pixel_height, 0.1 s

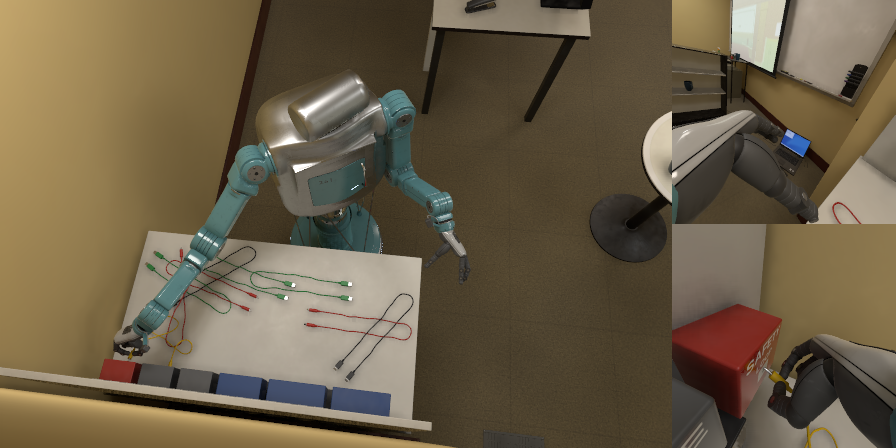R -721 1633 233, -7 88 -46, -99 0 14, 0, tips 20 35 106, 21 55 108, 7 45 62. L 279 1589 477, -37 58 -73, -89 0 45, 96, tips 15 12 123, 21 -106 124, 4 -106 125. Base. Camera 1781, -4 92 38, 100 4 0

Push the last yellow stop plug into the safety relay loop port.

R131353151500500500500t501509495i500489493m500500500 L443272192 B500500500
